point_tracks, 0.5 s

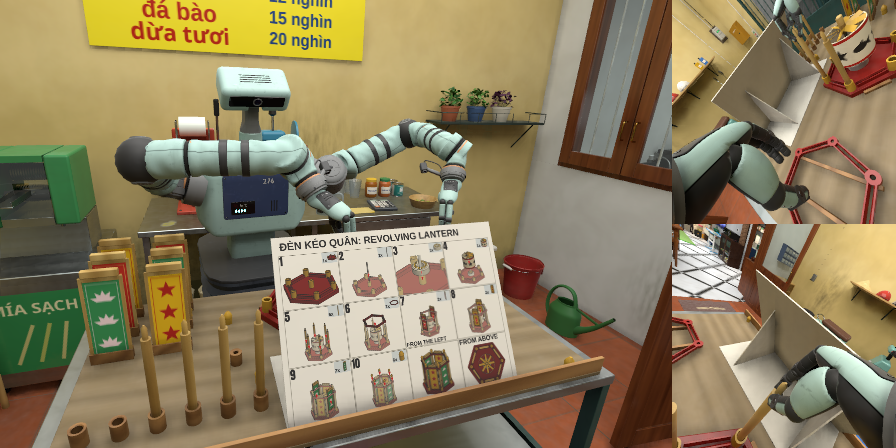R 20 36 804, 20 86 47, 66 23 -71, 0, tips 13 31 103, 14 48 104, 6 38 52. L 274 1 1014, -4 94 33, 21 -31 93, 40, tips 13 -13 104, 18 -66 105, 4 -66 105. Base. Camera 510, 3 -94 -33
0: (332.8, 187.7, 0.749)
1: (341.5, 239.6, 0.812)
2: (348.2, 242.2, 0.797)
3: (0.013, 0.031, 0.103)
4: (0.014, 0.048, 0.104)
5: (0.006, 0.038, 0.052)
10: (447.9, 177.4, 0.974)
11: (441.3, 219.7, 1.042)
12: (442.1, 227.0, 0.986)
13: (0.013, -0.013, 0.104)
14: (0.018, -0.066, 0.105)
15: (0.004, -0.066, 0.105)
base: (0.000, 0.000, 0.000)

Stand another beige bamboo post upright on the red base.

0: (331.9, 193.2, 0.751)
1: (340.6, 244.6, 0.814)
2: (347.2, 247.2, 0.800)
3: (0.014, 0.035, 0.102)
4: (0.014, 0.044, 0.103)
10: (447.9, 177.4, 0.974)
11: (441.3, 219.6, 1.042)
12: (442.2, 227.0, 0.986)
15: (0.004, -0.067, 0.105)
